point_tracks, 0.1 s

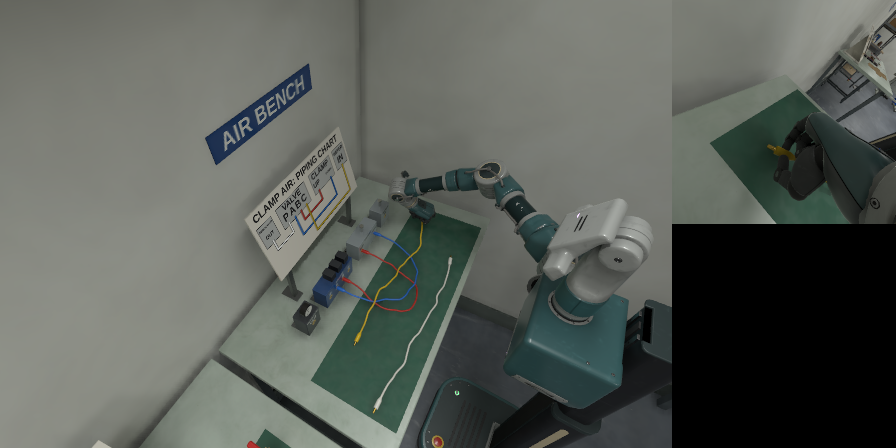R 352 -20 1407, 10 55 83, 98 9 -17, 0, tips 17 35 105, 19 56 108, 6 44 63, -10 42 57, -22 41 51. Base. Camera 1081, -7 -67 -74
0: (424.7, 200.3, 1.307)
1: (418.6, 217.9, 1.408)
2: (423.7, 218.4, 1.405)
3: (0.017, 0.035, 0.105)
4: (0.019, 0.056, 0.108)
5: (0.006, 0.044, 0.063)
6: (-0.010, 0.042, 0.057)
7: (-0.022, 0.041, 0.051)
base: (0.000, 0.000, 0.000)

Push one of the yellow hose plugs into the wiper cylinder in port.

0: (424.0, 199.4, 1.298)
1: (417.3, 217.8, 1.397)
2: (422.2, 217.4, 1.397)
3: (0.020, 0.054, 0.095)
4: (0.023, 0.038, 0.096)
5: (0.006, 0.045, 0.063)
6: (-0.010, 0.043, 0.056)
7: (-0.021, 0.041, 0.052)
